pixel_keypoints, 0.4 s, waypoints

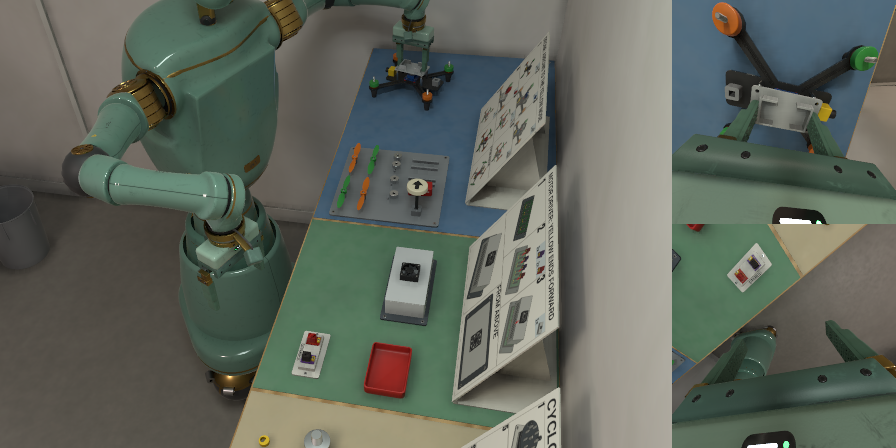R -182 107 1273, 4 73 68, -60 56 -56, 110. L 227 -474 2062, 5 73 68, -88 -29 37, 66. Base. Camera 2006, -4 -73 -68

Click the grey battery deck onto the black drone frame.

R391516500 L576206501563258500586266502 B500500500
